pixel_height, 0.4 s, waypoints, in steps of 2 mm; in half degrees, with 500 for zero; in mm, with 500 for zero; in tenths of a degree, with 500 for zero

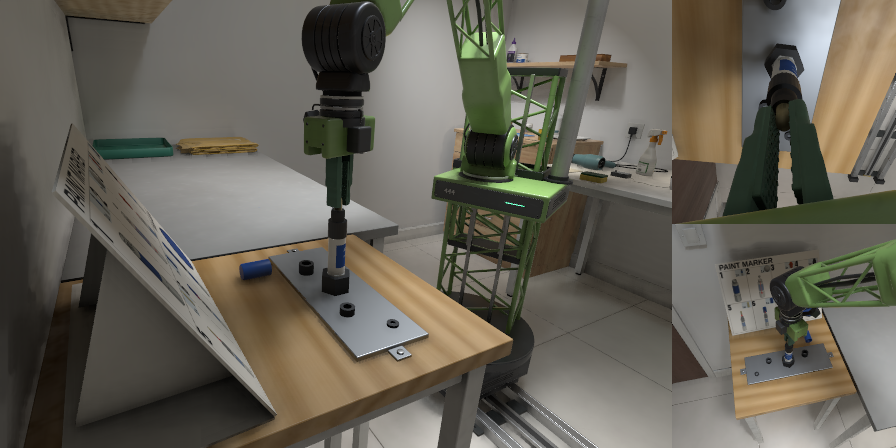R 10 188 597, 0 100 0, 64 0 77, 11. Base. Camera 1139, 1 34 94, 100 -3 0

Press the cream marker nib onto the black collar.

R338205477500500500489 B500500500
